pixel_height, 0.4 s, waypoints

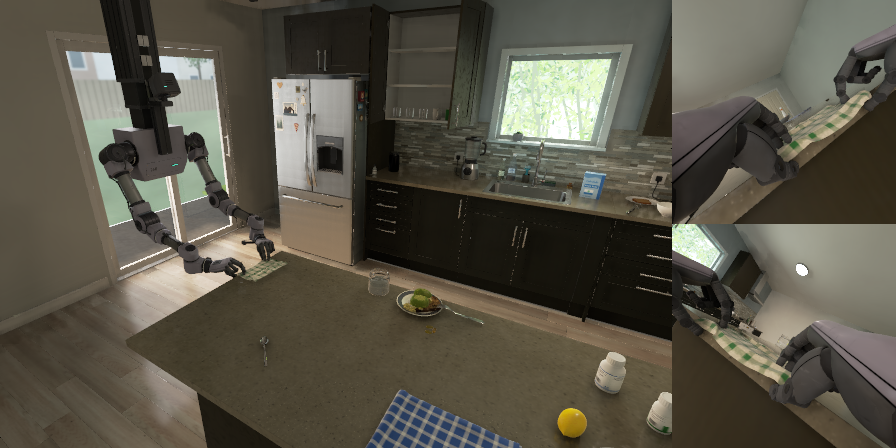R -446 851 1491, 73 69 3, 69 -72 -9, 26, tips 15 25 125, 22 66 125, 5 66 126, -11 41 66, -27 38 60. L -356 851 1633, 29 69 -67, -37 72 58, 27, tips 15 -24 124, 22 -66 126, 5 -66 125, -11 -40 66, -27 -38 60. Base. Camera 852, 0 37 93, 100 0 0

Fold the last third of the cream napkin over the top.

R239272006500500500485t501511498i500495499m500495498r500500497l500500498 L264258007500500500486t501490498i500505499m500505498r500500497l500500499 B500500499
